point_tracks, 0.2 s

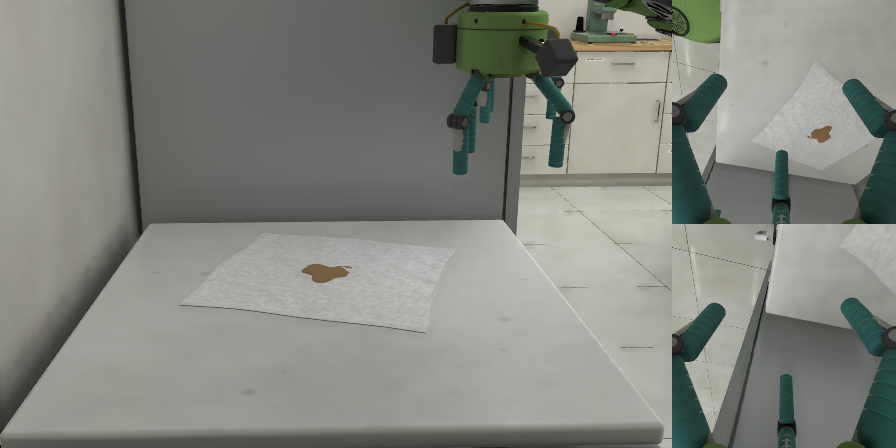R 240 -147 1096, 0 96 29, -69 21 -69, 102. L 155 -58 772, 0 96 29, -69 21 -69, 102. Camera 1199, 0 -96 -29
0: (511.8, 29.1, 1.061)
1: (529.2, 112.5, 1.138)
2: (482.0, 123.0, 1.054)
10: (500.0, 39.0, 0.737)
11: (456.9, 174.6, 0.730)
12: (525.4, 154.6, 0.814)

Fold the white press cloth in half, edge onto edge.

0: (511.7, 29.5, 1.062)
1: (529.2, 112.7, 1.139)
2: (481.9, 123.2, 1.054)
10: (484.8, 50.6, 0.757)
11: (438.8, 181.9, 0.753)
12: (514.9, 163.1, 0.831)
